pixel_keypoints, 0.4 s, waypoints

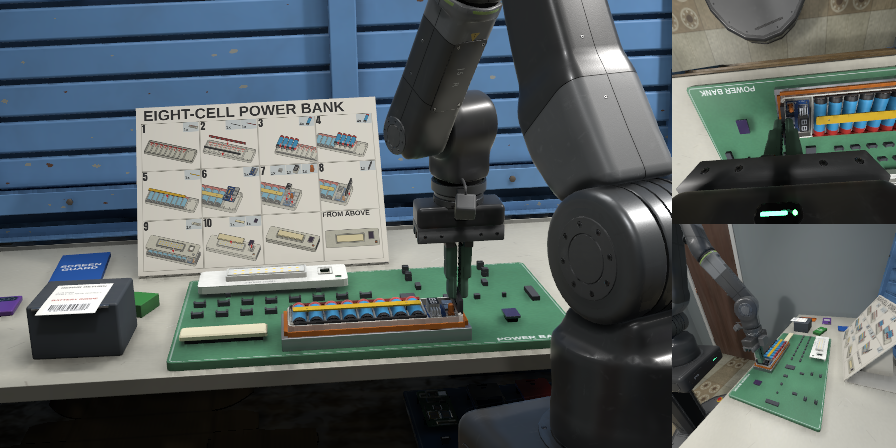R 160 84 1227, 3 94 35, -100 5 -4, 4. Camera 476, -4 -97 -26

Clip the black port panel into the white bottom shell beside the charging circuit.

R617470513625600504610601504
